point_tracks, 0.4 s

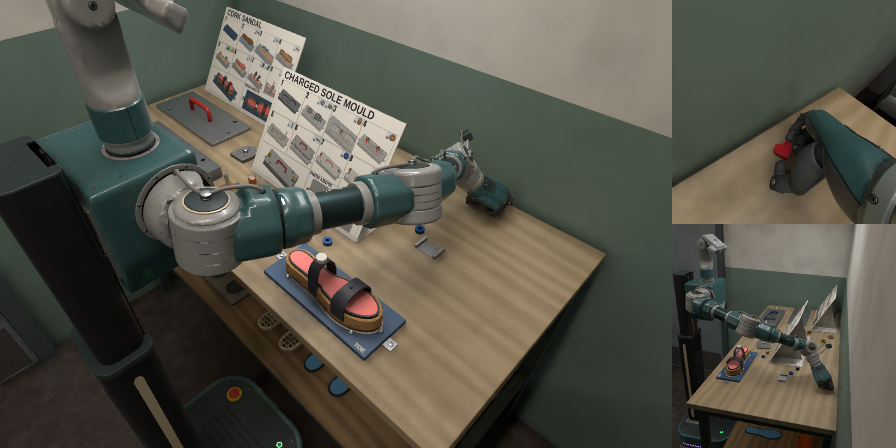R 396 -48 1196, 11 46 88, 96 18 -21, 19, tips 17 23 107, 17 71 108, 6 43 74, -10 40 66, -22 39 59. Base. Camera 772, -1 -74 -68
0: (494.4, 180.4, 1.090)
1: (477.4, 203.7, 1.200)
2: (492.7, 206.2, 1.192)
3: (0.017, 0.023, 0.107)
4: (0.017, 0.071, 0.108)
5: (0.006, 0.043, 0.074)
6: (-0.010, 0.040, 0.066)
7: (-0.022, 0.039, 0.059)
base: (0.000, 0.000, 0.000)

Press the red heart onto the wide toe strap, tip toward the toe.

0: (494.4, 180.5, 1.091)
1: (479.0, 204.1, 1.200)
2: (491.2, 206.1, 1.193)
3: (0.017, 0.027, 0.107)
4: (0.018, 0.062, 0.108)
5: (0.006, 0.043, 0.075)
6: (-0.010, 0.040, 0.067)
7: (-0.021, 0.039, 0.059)
